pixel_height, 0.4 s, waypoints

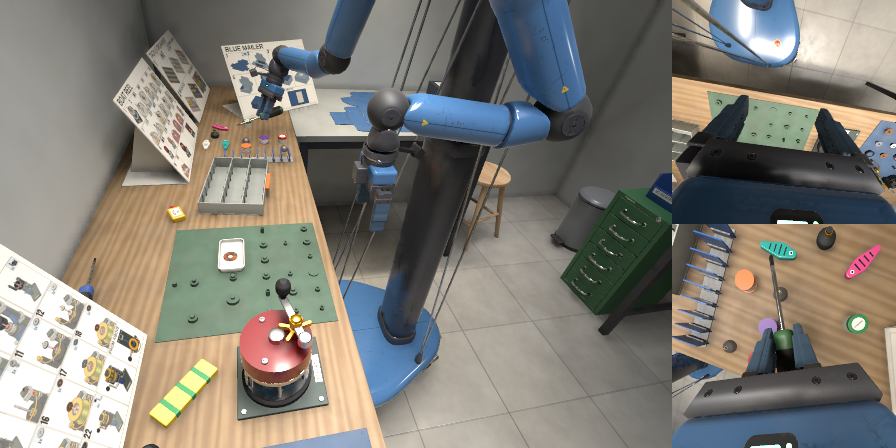R -232 552 1368, -31 91 -28, -66 1 75, 27. L 115 453 642, 0 100 0, 21 0 -98, 94. Base. Camera 645, 6 61 79, 100 -9 0

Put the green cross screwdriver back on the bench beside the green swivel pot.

R263120051497555507473 L369210192 B500500500
